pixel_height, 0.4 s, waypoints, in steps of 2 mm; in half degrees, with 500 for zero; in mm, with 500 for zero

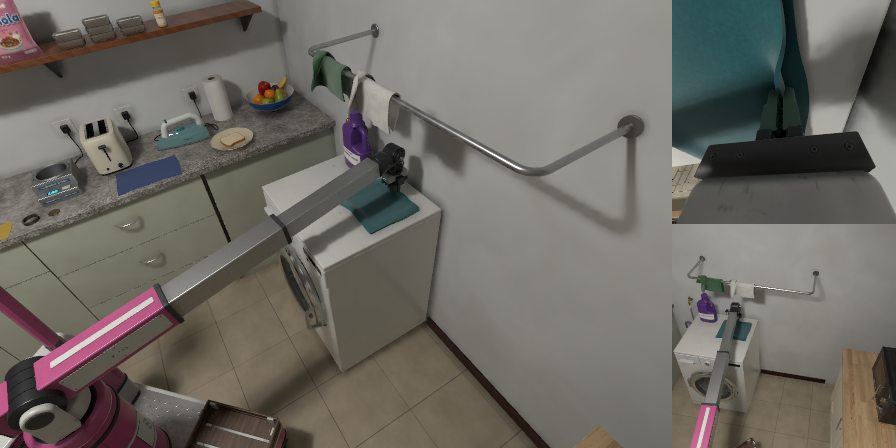R 163 979 1226, 5 100 3, 86 -6 51, 4. Camera 1860, -6 68 73, 100 9 0

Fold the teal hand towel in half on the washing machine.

R394189440500500499514
